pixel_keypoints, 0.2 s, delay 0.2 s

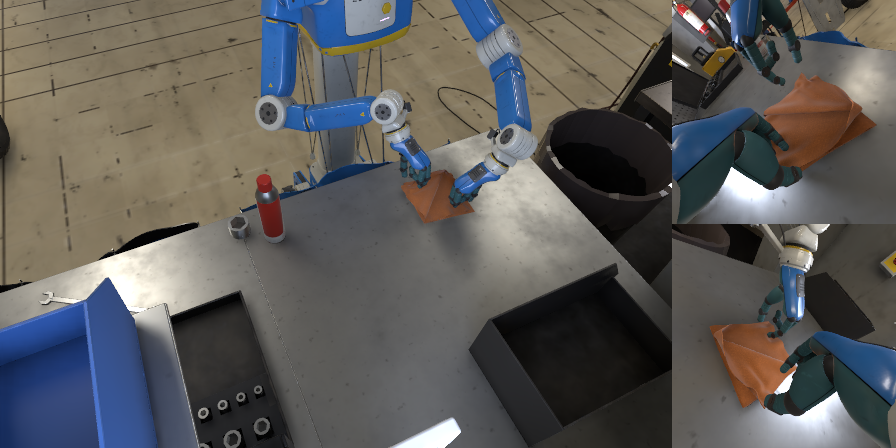R 211 -124 1237, 1 58 81, 68 59 -43, 24, tips 15 19 125, 15 74 125, 7 44 74. L 351 -64 1247, 7 55 83, 91 -37 17, 17, tips 15 -24 124, 15 -70 125, 6 -43 74. Base. Camera 999, -1 -58 -82

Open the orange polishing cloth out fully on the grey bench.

R582388509569425511582442508t500500500i500500500m500500501 L633423501631460501619468501t500500500i500499501m500500500 B500500500
